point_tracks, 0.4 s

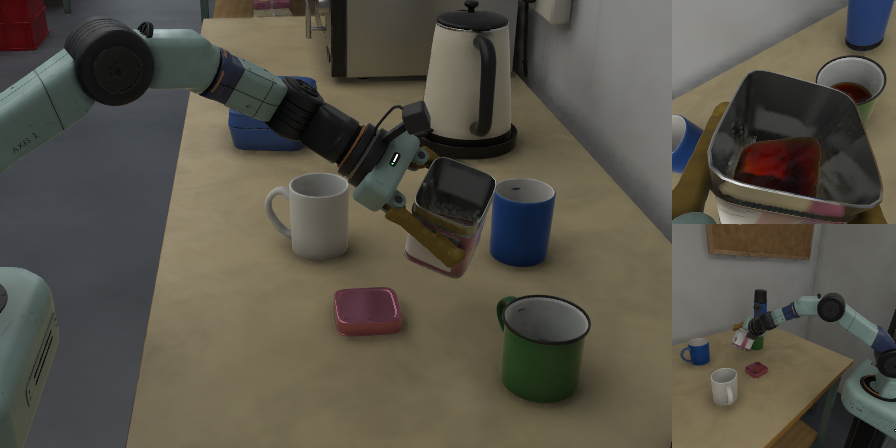R 142 -5 946, 84 53 10, -42 77 -48, 82. Camera 570, 0 -89 -46
0: (373.2, 160.2, 0.934)
1: (480.7, 184.2, 0.971)
2: (448.1, 255.3, 0.922)

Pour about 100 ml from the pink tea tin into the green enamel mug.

0: (326.8, 166.0, 0.955)
1: (433.7, 207.1, 0.960)
2: (393.4, 254.3, 0.910)
